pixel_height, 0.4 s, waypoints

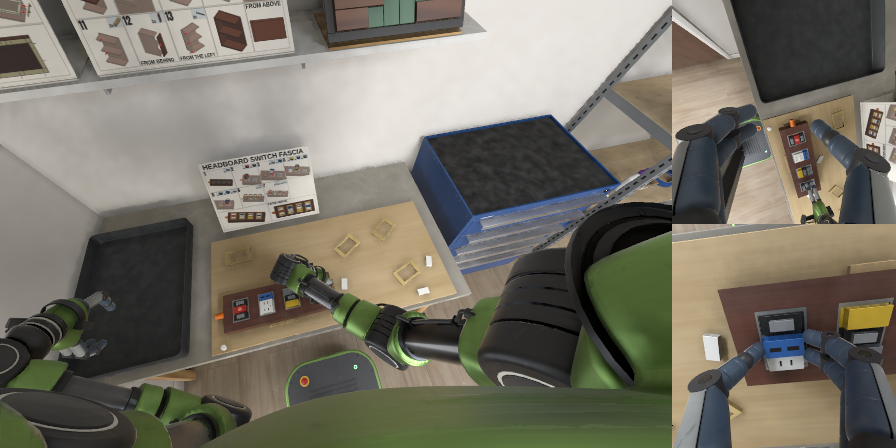R -71 942 292, 0 100 -2, -97 -1 -23, 40, tips 0 -28 146, 12 28 146, -12 29 147. L -522 630 115, -19 97 16, 9 -14 99, 59, tips 0 39 145, 12 -38 147, -12 -38 146. Base. Head -14 59. Camera 1010, 0 86 51, 100 0 0

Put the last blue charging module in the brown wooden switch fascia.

R315289067500500500502t500499500i500502500m500502500 L101324380t500500500i500500500m500500500 B500501500 E501500
